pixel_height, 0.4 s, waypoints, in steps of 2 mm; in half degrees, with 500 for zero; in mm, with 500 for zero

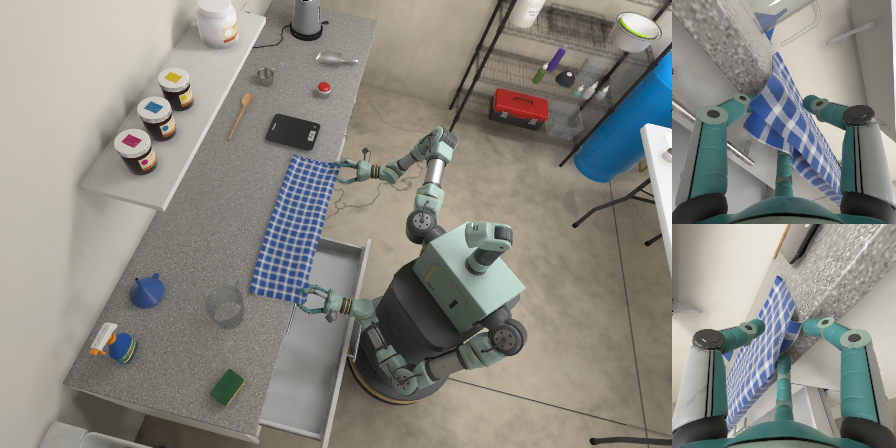R 156 1425 1111, -97 17 15, 17 98 -2, 50, tips 0 -33 147, 29 16 147, -28 17 147. L 28 1447 541, -97 -7 23, 7 -100 -1, 50, tips 0 33 147, 29 -16 146, -29 -17 147. Camera 2348, 9 86 50, 99 -10 0

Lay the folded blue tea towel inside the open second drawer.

R338168461501500503494t500502500i498499500m502499500 L301294452499500495489t500494500i496502500m504503500
